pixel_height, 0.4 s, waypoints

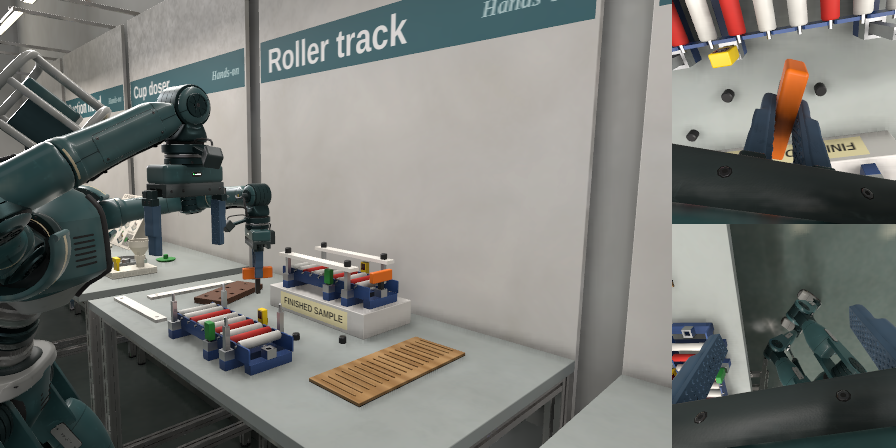R -231 128 754, 0 100 0, -56 0 -83, 110. L -209 300 1280, 0 100 0, -36 0 93, 15. Base. Camera 468, 0 13 99, 100 -1 0

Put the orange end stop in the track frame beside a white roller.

R188241340 L264286170500470500485 B500500500
